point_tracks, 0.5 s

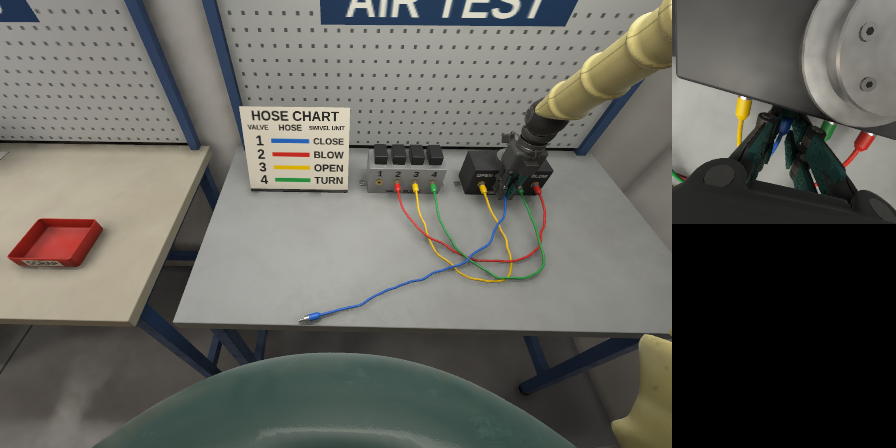R 479 -98 874, 0 63 77, 100 2 -1, 15. Base. Camera 1523, 0 -64 -77
0: (523.2, 154.7, 0.781)
1: (497.0, 188.5, 0.874)
2: (509.3, 188.7, 0.873)
base: (0.000, 0.000, 0.000)

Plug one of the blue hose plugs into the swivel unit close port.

0: (521.3, 151.9, 0.789)
1: (496.9, 185.7, 0.882)
2: (506.4, 185.8, 0.882)
